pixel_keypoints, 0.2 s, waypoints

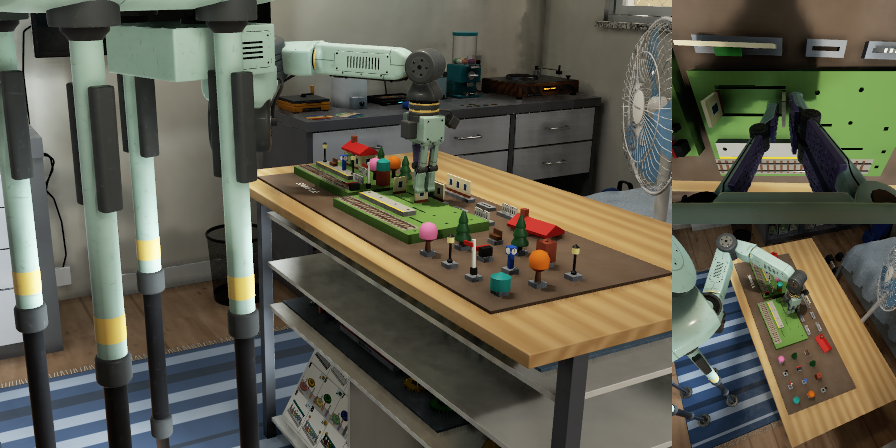R 182 -87 1708, 0 96 29, 47 26 -85, 12. Base. Camera 478, 0 -96 -29

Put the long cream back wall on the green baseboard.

R586343498580425498588430498 B500500500
